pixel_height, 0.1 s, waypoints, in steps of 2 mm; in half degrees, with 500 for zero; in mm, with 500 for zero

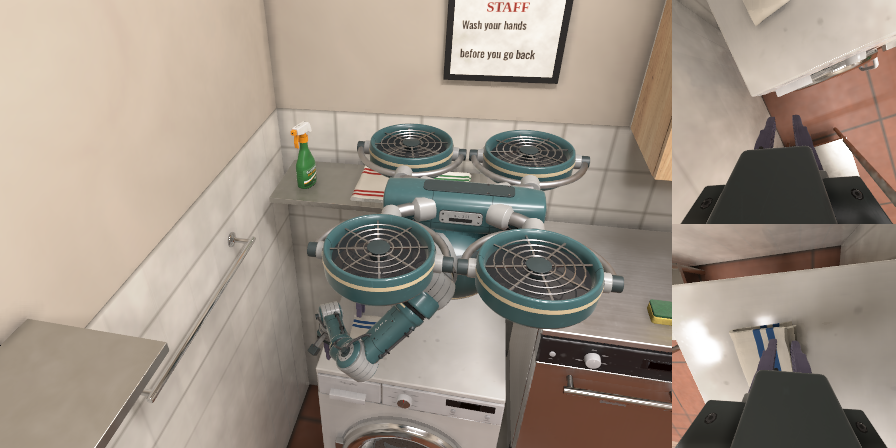R 22 1327 1387, -4 99 -11, 41 12 90, 20. L -67 1240 1099, -1 98 18, 84 11 -53, 24. Camera 2225, -3 56 83, 100 5 0

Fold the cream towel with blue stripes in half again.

R357316443512512495500 L333357493499499500500
